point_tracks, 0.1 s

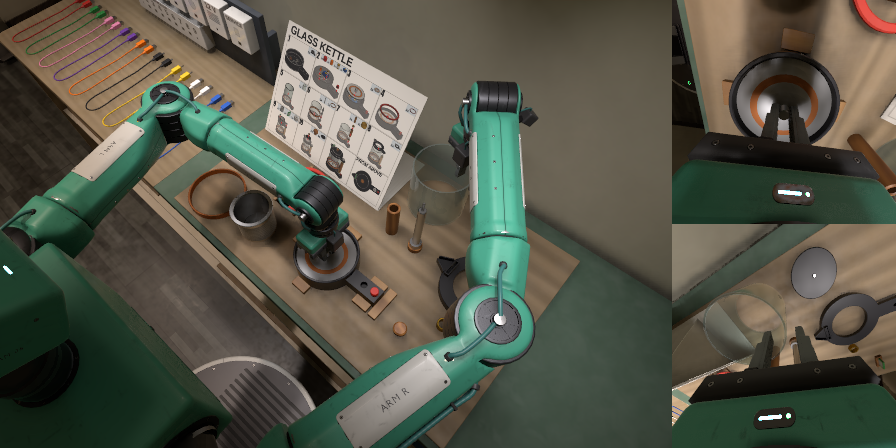R 273 -95 892, 6 50 86, 49 74 -47, 33. L -21 63 966, 5 51 86, 69 -64 34, 15. Base. Camera 916, -6 -51 -86
0: (479.6, 138.3, 0.788)
1: (458.3, 168.5, 0.904)
2: (474.5, 186.2, 0.879)
10: (321.2, 223.8, 0.863)
11: (330.8, 245.6, 0.972)
12: (320.1, 255.9, 0.960)
base: (0.000, 0.000, 0.000)

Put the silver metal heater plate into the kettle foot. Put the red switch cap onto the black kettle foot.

10: (321.4, 224.8, 0.866)
11: (328.7, 248.6, 0.973)
12: (322.5, 254.6, 0.966)
